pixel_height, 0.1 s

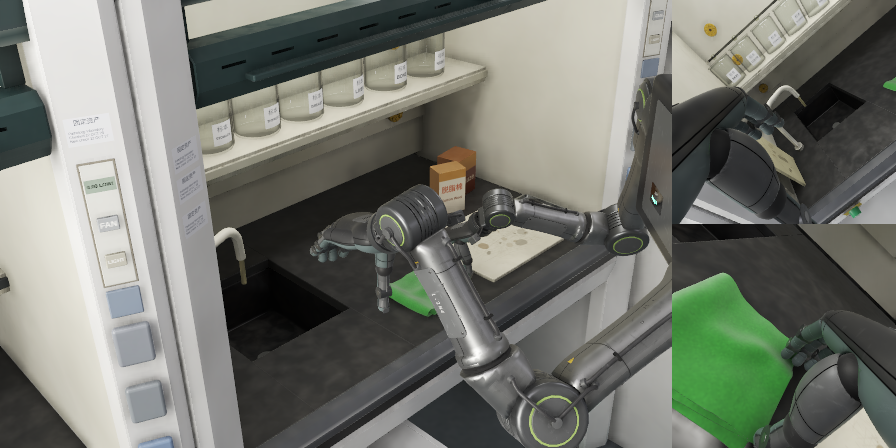R 237 1096 1735, -4 100 2, -81 -4 59, 90, tips 18 2 148, 25 109 149, 5 110 149, -15 111 145, -33 112 127. L 7 690 1094, -14 97 21, 50 25 -83, 114, tips 18 13 147, 25 -124 148, 5 -125 149, -15 -125 145, -33 -123 122. Camera 1117, -2 47 88, 100 5 0

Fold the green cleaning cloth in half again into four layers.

R447273018500500500502t500498500i500502500m500500500r500501500l500501500 L360275426i500500500
